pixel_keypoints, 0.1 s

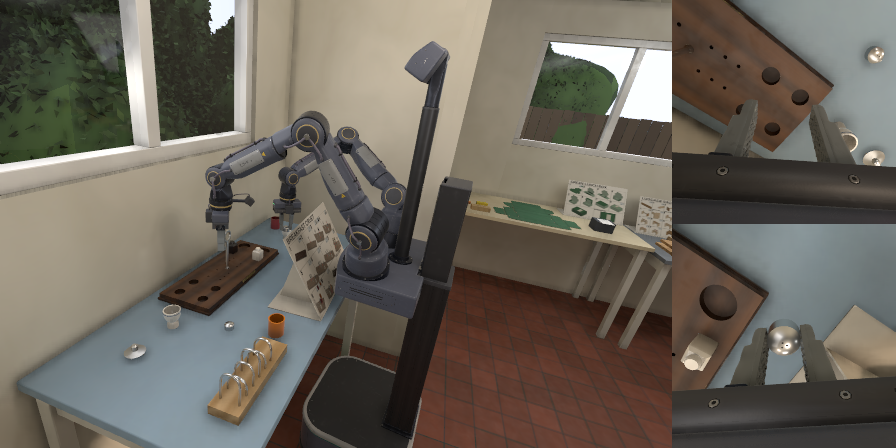R -215 13 1473, -11 92 37, 92 -5 38, 28. L -369 62 1105, -11 92 37, 25 39 -89, 46. Base. Camera 721, 11 -92 -37

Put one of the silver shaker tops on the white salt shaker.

R445466484441505488446506482 L387490469388551470386537469 B500500500
